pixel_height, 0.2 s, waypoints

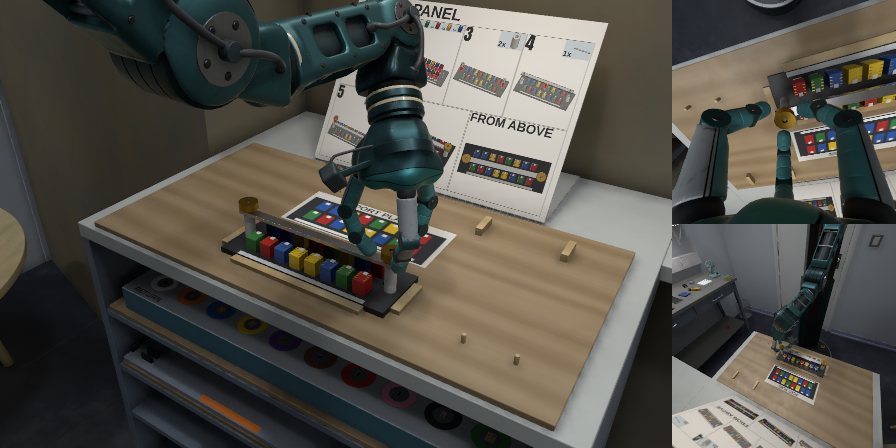R 65 386 598, 0 100 -1, -19 1 98, 38, tips 0 -27 152, 23 13 152, -24 14 152. Base. Camera 464, 0 51 86, 100 0 0

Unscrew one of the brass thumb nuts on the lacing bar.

R391248076500499500495t500503500i497499500m503498500 B500500500
